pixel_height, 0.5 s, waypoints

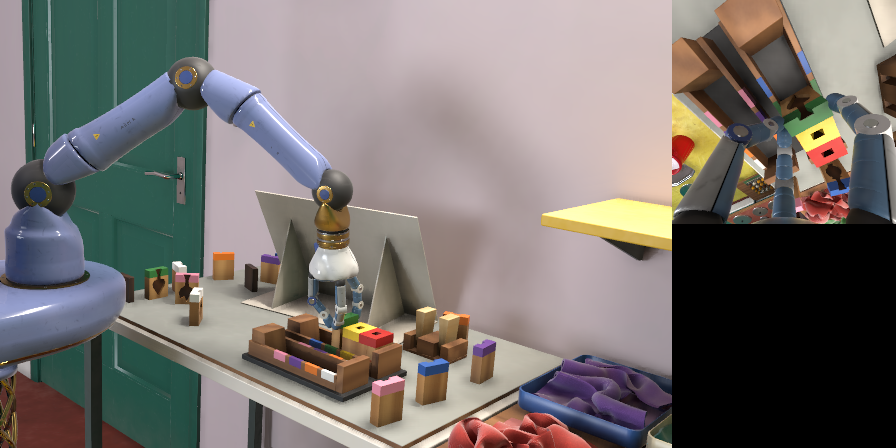R 23 471 1392, 7 100 7, 97 -5 -22, 34, tips 0 -7 147, 52 30 149, -7 5 146. Base. Camera 574, 1 20 98, 100 -6 0

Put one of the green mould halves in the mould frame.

R335326091500500500485t500504498i491495501m505499498
